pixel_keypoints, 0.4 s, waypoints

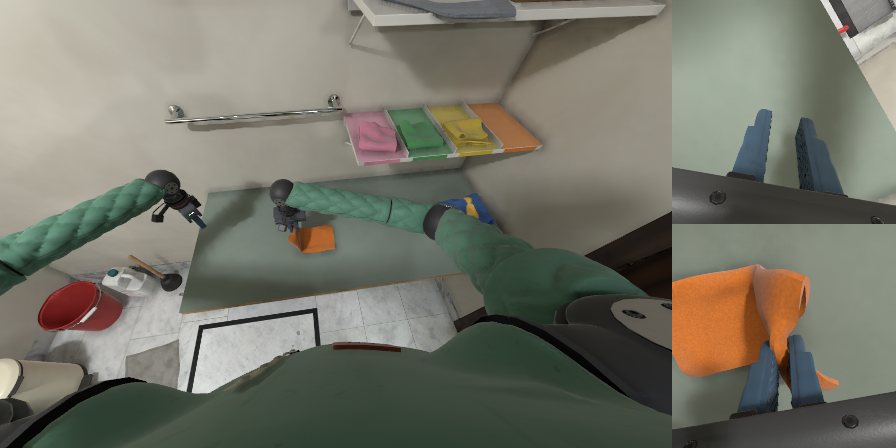R -166 19 890, 1 57 82, -99 13 -8, 11. L -520 -3 859, 5 57 82, -75 -52 41, 22. Base. Head -9 54. Camera 1603, 0 -58 -82

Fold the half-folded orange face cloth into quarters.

R473474507474502505470502504 L345467500 B500500500 E500499
